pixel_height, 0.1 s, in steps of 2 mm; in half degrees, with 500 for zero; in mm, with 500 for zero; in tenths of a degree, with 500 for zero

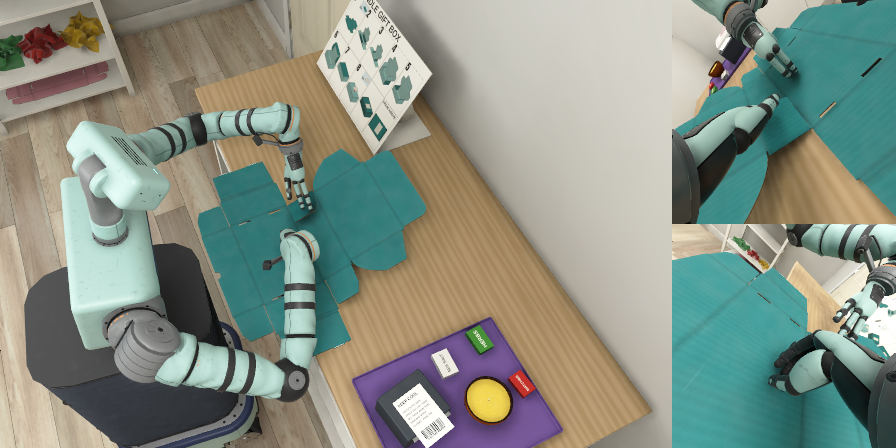R -115 1347 765, -6 100 -1, -20 0 98, 9, tips 13 30 104, 18 53 106, 3 49 105. L -102 1313 957, -6 99 12, -42 -14 90, 24, tips 47 -87 62, 22 -118 85, 5 -129 86. Base. Camera 2202, 1 84 54, 100 -1 0

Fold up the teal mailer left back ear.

R287254423499500500507t498497501i501504501m500502502 L294184444500500500501t500500500i500497496m499500499 B500500500
